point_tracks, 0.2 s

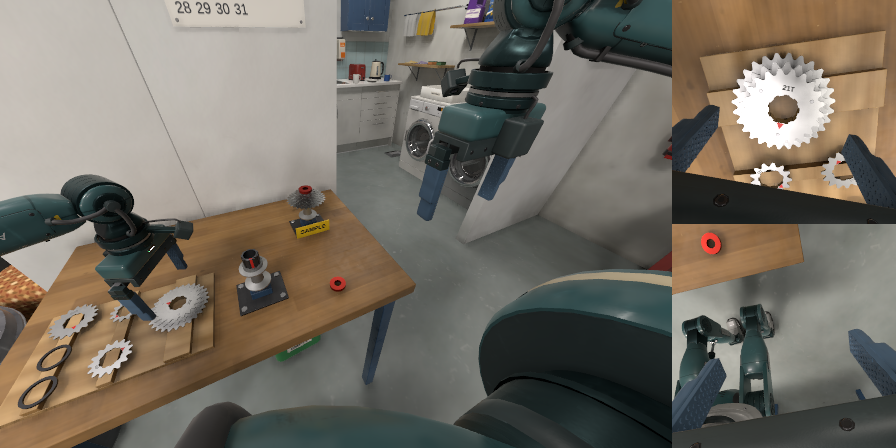R 174 -35 317, 0 79 62, 91 -26 33, 110. L -346 128 455, 0 79 61, 4 61 -79, 110. Base. Camera 468, 0 -79 -62
0: (495.4, 104.0, 0.243)
1: (422.4, 209.6, 0.295)
2: (489.1, 188.9, 0.339)
10: (131.7, 242.4, 0.381)
11: (144.1, 316.1, 0.403)
12: (180.6, 262.0, 0.506)
base: (0.000, 0.000, 0.000)

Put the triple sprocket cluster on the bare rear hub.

0: (495.4, 104.0, 0.243)
1: (422.3, 209.6, 0.295)
2: (489.1, 188.9, 0.339)
10: (138.5, 252.5, 0.395)
11: (150.5, 323.1, 0.418)
12: (184.0, 269.1, 0.520)
